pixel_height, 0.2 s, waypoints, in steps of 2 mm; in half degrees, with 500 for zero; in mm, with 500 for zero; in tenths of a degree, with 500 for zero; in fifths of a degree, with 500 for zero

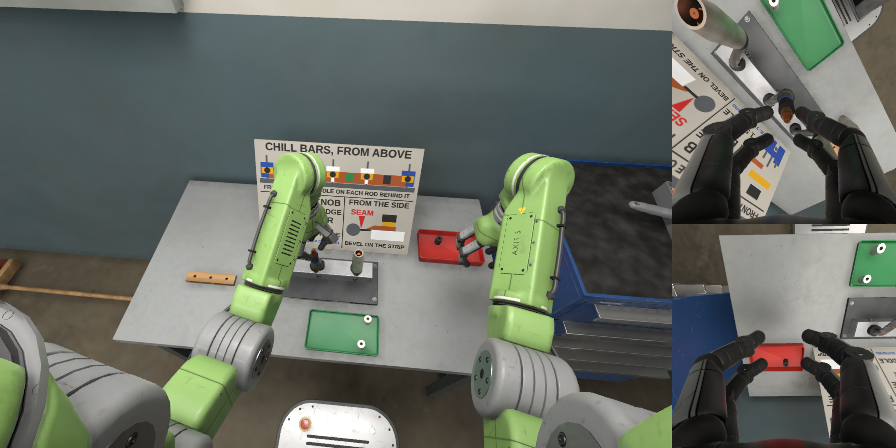R 324 618 342, 0 100 0, -100 0 8, 40, tips 18 -28 147, 18 28 147, -18 28 146, -18 -28 146. L -65 659 392, 0 100 -1, -71 0 -70, 23, tips 19 20 147, 18 -20 146, -18 -20 146, -18 19 147. Base. Head 5 55. Camera 1642, 0 82 57, 100 0 0

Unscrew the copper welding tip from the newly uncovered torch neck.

R478256512500500500500t500500500i500500500m500500500r500500500 L310245492500519500501t500500500i500499500m500500500r500500500 B500500500 E500500
